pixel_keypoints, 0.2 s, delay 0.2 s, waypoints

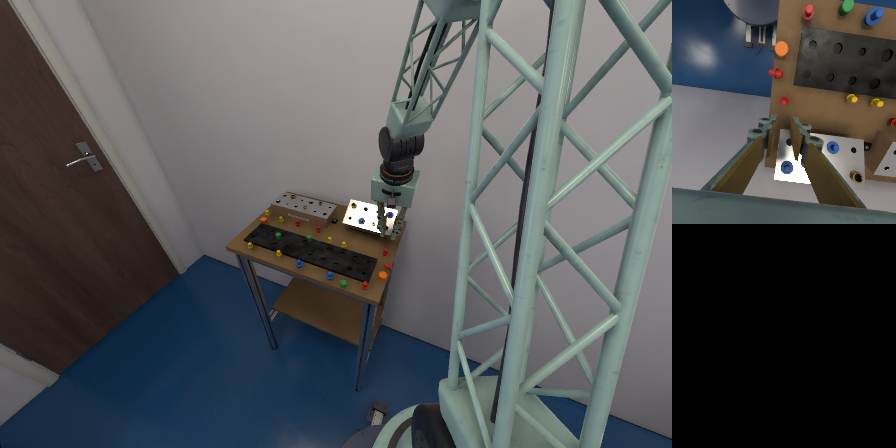R 183 25 842, 8 66 74, -91 -25 32, 26. Base. Head -21 39. Camera 1523, 0 -78 -63

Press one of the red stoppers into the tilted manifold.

R555482511555526497545522493 B500500500 E500500
